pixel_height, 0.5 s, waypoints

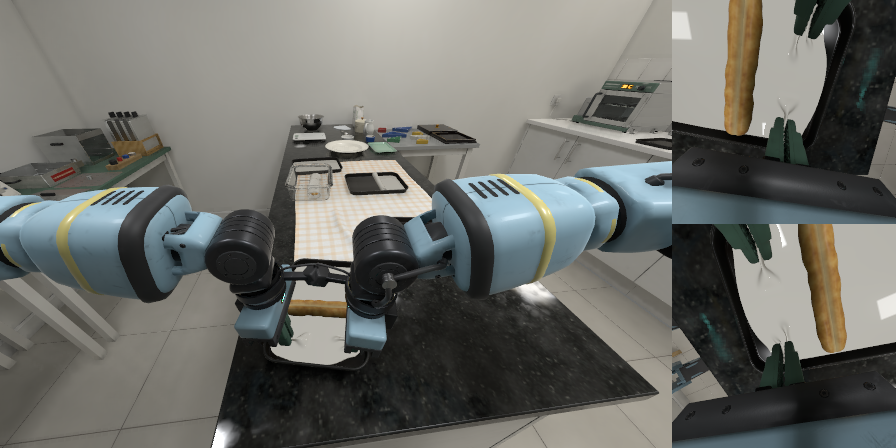R 29 387 200, -12 99 2, 9 -1 100, 5. L -89 387 210, 12 99 0, -10 1 -100, 4. Base. Head 0 35. Camera 405, 0 57 82, 100 0 0

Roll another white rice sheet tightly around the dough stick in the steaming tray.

R353340017500500500501 L284334018499500500501 B500500500
